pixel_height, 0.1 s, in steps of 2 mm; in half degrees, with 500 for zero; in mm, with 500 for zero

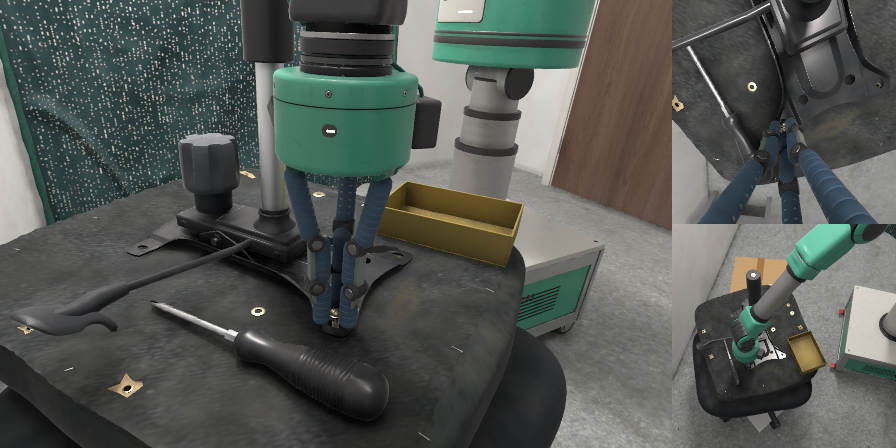R 7 225 305, 0 100 0, 20 0 98, 11. Camera 829, 1 43 90, 100 -3 0

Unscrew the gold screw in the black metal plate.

R335305302500447500489
